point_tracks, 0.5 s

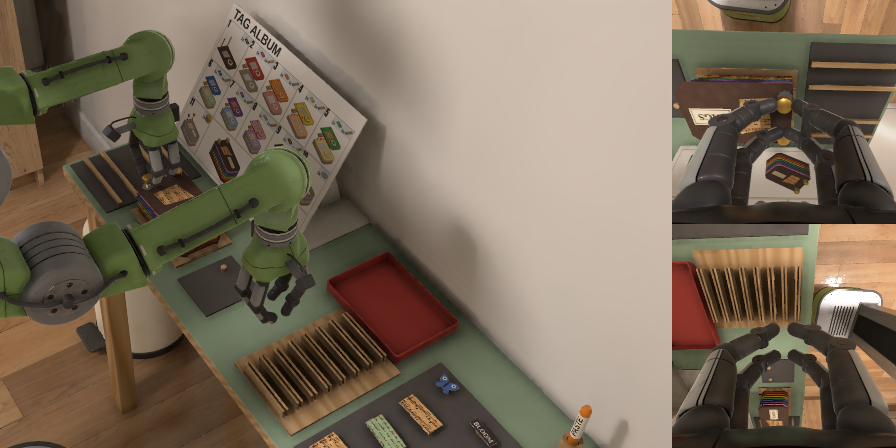R -95 120 1420, -8 71 70, -81 37 -46, 8, tips 19 -12 146, 18 12 146, -18 12 147, -18 -12 147. L -324 -94 1716, -8 72 69, -58 -60 55, 13, tips 18 14 146, 18 -15 146, -18 -6 146, -18 6 146. Base. Camera 1239, 8 -71 -70
0: (274.2, 247.3, 1.336)
1: (279.3, 299.3, 1.426)
2: (263.7, 306.9, 1.413)
3: (0.019, -0.012, 0.146)
4: (0.018, 0.012, 0.146)
5: (-0.018, 0.012, 0.147)
6: (-0.018, -0.012, 0.147)
10: (151.7, 118.5, 1.633)
11: (150.9, 165.9, 1.725)
12: (159.8, 176.4, 1.707)
13: (0.018, 0.014, 0.146)
14: (0.018, -0.015, 0.146)
15: (-0.018, -0.006, 0.146)
16: (-0.018, 0.006, 0.146)
base: (0.000, 0.000, 0.000)

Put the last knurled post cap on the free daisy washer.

0: (274.3, 247.3, 1.336)
1: (279.2, 299.2, 1.426)
2: (263.6, 306.8, 1.413)
10: (151.6, 119.8, 1.633)
11: (152.6, 169.1, 1.722)
12: (157.9, 175.4, 1.711)
13: (0.018, 0.008, 0.143)
14: (0.018, -0.006, 0.142)
15: (-0.018, 0.003, 0.142)
16: (-0.018, -0.003, 0.142)
